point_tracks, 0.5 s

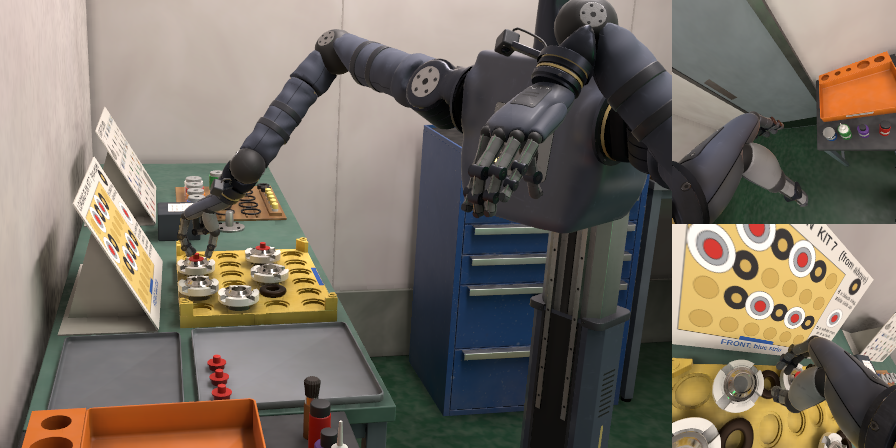R -293 58 1876, -4 96 28, -94 -13 31, 25, tips 15 27 124, 24 67 125, 6 67 125, -10 40 64, -22 40 56. L 200 -33 1033, -3 96 28, 76 -16 63, 96, tips 15 12 123, 21 -106 124, 4 -106 125, -13 -107 122, -28 -104 102. Base. Camera 1524, 3 -96 -28
0: (198.2, 195.8, 1.843)
1: (208.0, 251.4, 1.869)
2: (189.1, 248.5, 1.883)
3: (0.015, 0.027, 0.124)
4: (0.024, 0.067, 0.125)
5: (0.006, 0.067, 0.125)
6: (-0.010, 0.040, 0.064)
7: (-0.022, 0.040, 0.056)
10: (513.4, 93.3, 0.999)
11: (534.4, 188.5, 1.069)
12: (471.7, 202.1, 0.996)
13: (0.015, 0.012, 0.123)
14: (0.021, -0.106, 0.124)
15: (0.004, -0.106, 0.125)
16: (-0.013, -0.107, 0.122)
17: (-0.028, -0.104, 0.102)
base: (0.000, 0.000, 0.000)

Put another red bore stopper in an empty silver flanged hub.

0: (203.7, 216.4, 1.727)
1: (214.2, 275.3, 1.754)
2: (193.7, 272.1, 1.768)
3: (0.015, 0.026, 0.124)
4: (0.024, 0.068, 0.125)
6: (-0.010, 0.040, 0.065)
7: (-0.021, 0.040, 0.059)
10: (513.4, 93.3, 0.999)
11: (534.3, 188.4, 1.069)
12: (471.6, 202.0, 0.996)
